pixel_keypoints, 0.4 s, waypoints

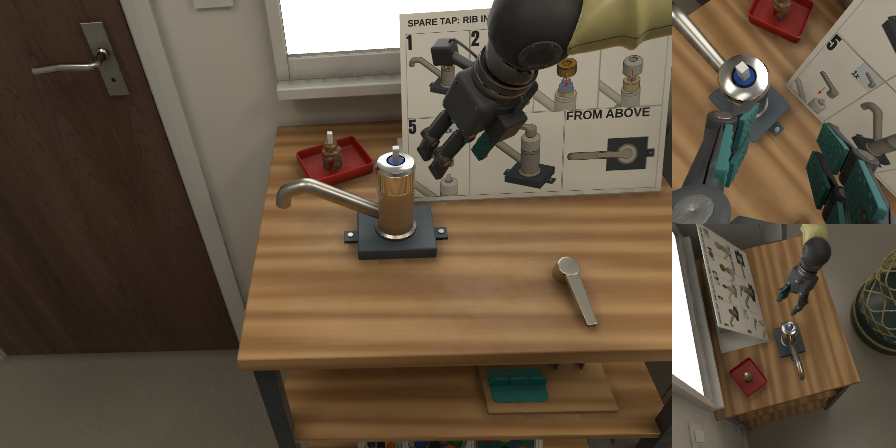R 157 -100 706, -12 38 92, 88 -39 28, 58. Camera 1450, -7 -72 -69

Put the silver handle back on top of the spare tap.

R772435494697498509747470494
